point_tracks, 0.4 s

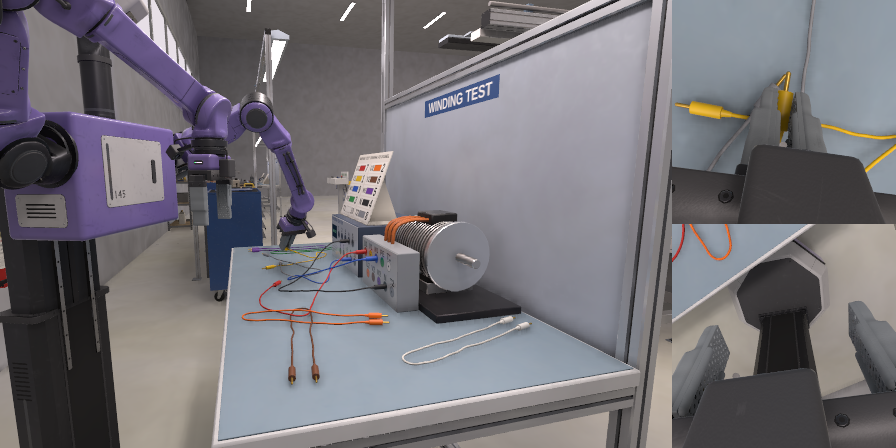R -251 -16 768, 1 99 14, -14 14 -98, 94. L -189 79 1387, -35 76 55, 77 -10 63, 11. Base. Camera 351, -1 -99 -14
0: (209.2, 155.5, 0.751)
1: (224.5, 211.9, 0.824)
2: (198.6, 218.7, 0.713)
10: (293.5, 219.8, 1.322)
11: (287.6, 244.0, 1.397)
12: (280.3, 245.1, 1.378)
base: (0.000, 0.000, 0.000)

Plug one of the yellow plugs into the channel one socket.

0: (209.2, 155.6, 0.751)
1: (224.4, 211.9, 0.824)
2: (198.5, 218.8, 0.712)
10: (293.9, 218.0, 1.318)
11: (293.0, 241.8, 1.400)
12: (287.7, 242.2, 1.393)
